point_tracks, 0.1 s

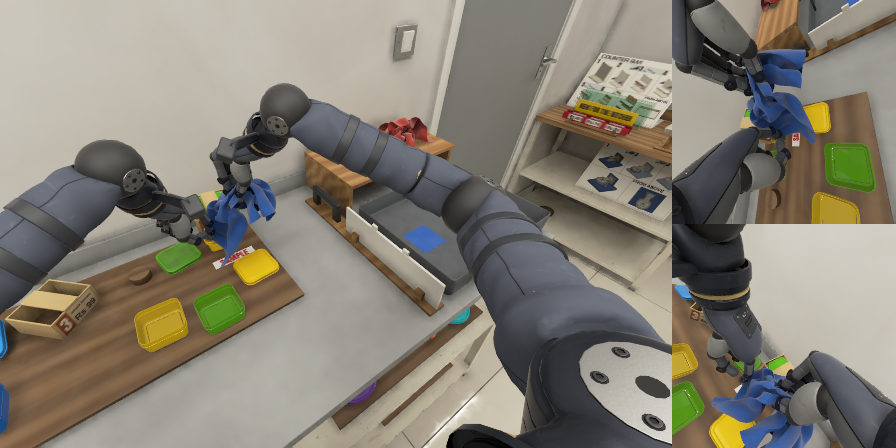R -192 -57 600, -12 71 69, -86 -43 29, 0, tips 17 38 125, 22 54 127, 1 51 127, -12 47 122, -27 49 109. L -281 49 579, -23 82 52, -26 46 -85, 0, tips 33 -78 95, 29 -109 121, 5 -40 64, -10 -37 59, -22 -38 55. Base. Head -34 40. Camera 562, 0 -77 -64
0: (227.7, 136.4, 0.517)
1: (238.9, 195.3, 0.597)
2: (230.9, 191.1, 0.603)
3: (0.017, 0.038, 0.125)
4: (0.022, 0.054, 0.127)
5: (0.001, 0.051, 0.127)
6: (-0.012, 0.047, 0.122)
7: (-0.027, 0.049, 0.109)
10: (180.8, 192.9, 0.516)
11: (179.1, 252.6, 0.570)
12: (186.4, 246.8, 0.587)
13: (0.033, -0.078, 0.095)
14: (0.029, -0.109, 0.121)
15: (0.005, -0.040, 0.064)
16: (-0.010, -0.037, 0.059)
17: (-0.022, -0.038, 0.055)
base: (0.000, 0.000, 0.000)
head: (-0.599, 0.698)

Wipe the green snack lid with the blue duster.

0: (228.0, 136.7, 0.517)
1: (239.2, 195.5, 0.597)
2: (231.0, 191.3, 0.603)
3: (0.021, 0.078, 0.102)
4: (0.017, 0.025, 0.112)
5: (0.005, 0.038, 0.119)
10: (146.2, 181.8, 0.515)
11: (150.6, 244.1, 0.567)
12: (158.8, 238.6, 0.584)
14: (0.029, -0.109, 0.122)
15: (0.005, -0.040, 0.065)
